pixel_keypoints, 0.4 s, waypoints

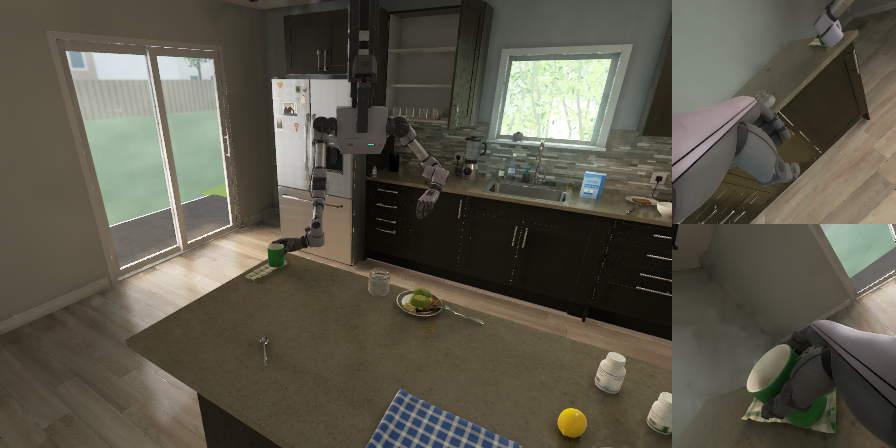R -291 132 1764, -58 49 -66, -81 -22 55, 72, tips 15 1 126, 24 88 126, 5 88 125, -14 87 121, -36 85 110. L 452 -47 1883, -6 95 31, 69 -19 70, 35, tips 15 -21 125, 23 -72 125, 5 -72 125, -11 -40 66, -27 -38 60. Base. Camera 852, 0 -93 -37

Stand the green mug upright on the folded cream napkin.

R456521500446543502434536498t502525500i500486500m500493499r499495500l500500500 L588452500588484500582486500t500500500i500500500r500500501l500500499 B500500500
